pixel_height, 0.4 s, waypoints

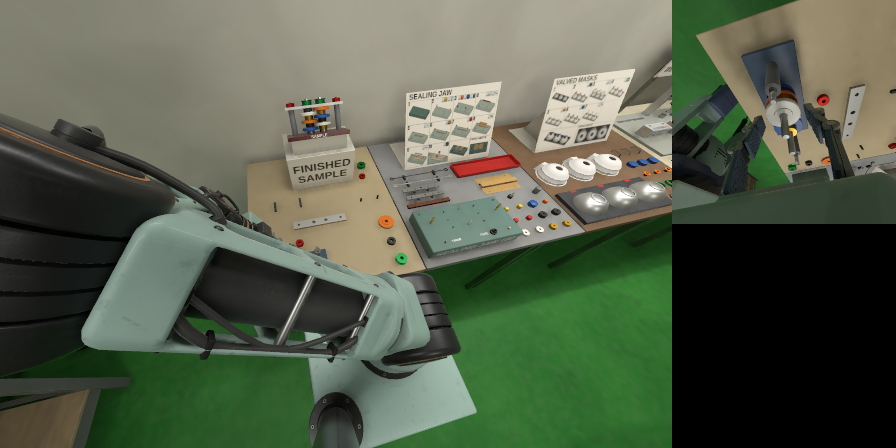R -159 607 286, 34 94 7, -23 1 97, 70. Base. Camera 704, 0 83 56, 100 0 0

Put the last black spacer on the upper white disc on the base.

R286250133500500500501 B500500500
